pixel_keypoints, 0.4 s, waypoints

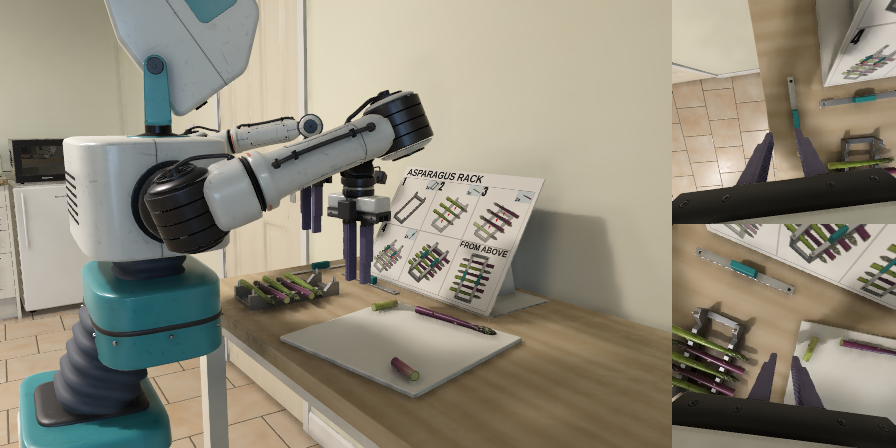R 45 106 1149, 0 98 18, 73 12 -67, 27. L -64 7 1473, 0 98 18, 55 15 -82, 39. Base. Camera 376, 0 -98 -18

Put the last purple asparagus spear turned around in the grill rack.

R542491477536576481548584472 L474434500
